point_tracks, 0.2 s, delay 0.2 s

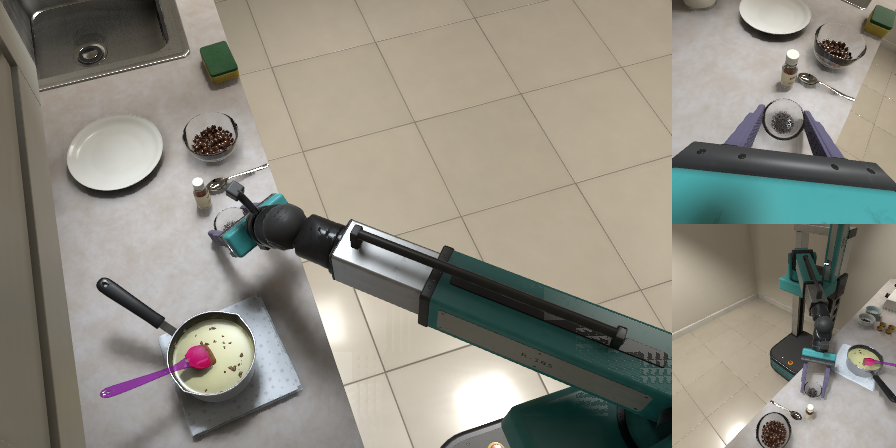R -205 -1 1331, -46 -2 89, 71 -61 36, 70. Camera 1167, -1 -51 -86
0: (251.8, 223.9, 1.225)
1: (211.9, 236.7, 1.315)
2: (247.4, 208.7, 1.347)

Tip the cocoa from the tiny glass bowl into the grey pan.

0: (243.9, 223.7, 1.167)
1: (206.4, 232.4, 1.262)
2: (241.5, 208.6, 1.289)
